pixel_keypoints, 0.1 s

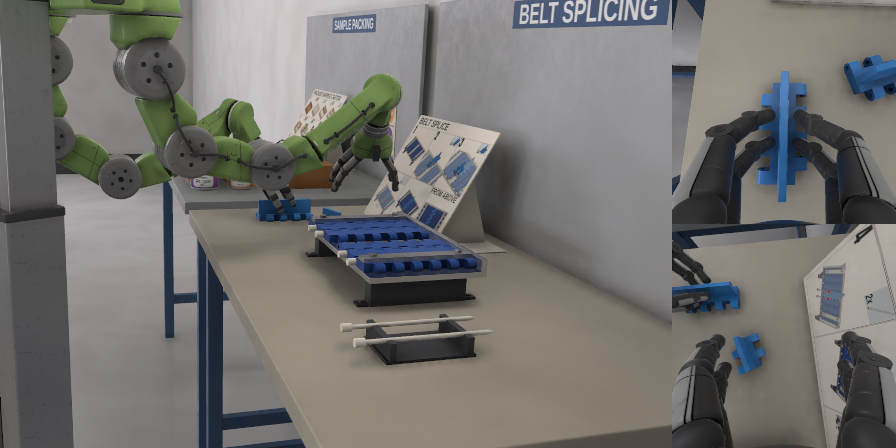R 67 -100 1814, -13 73 67, 98 -2 22, 126, tips 18 -74 147, 18 74 147, -18 74 147, -18 -74 147. L -131 -51 1920, 44 83 34, 29 23 -93, 19, tips 18 18 147, 18 -18 147, -18 -18 146, -18 18 146. Base. Camera 427, 4 -97 -22

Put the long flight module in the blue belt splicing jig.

R535376500 L425408500449471502446467498t500497500i500502500m500502500r500498500 B500500500
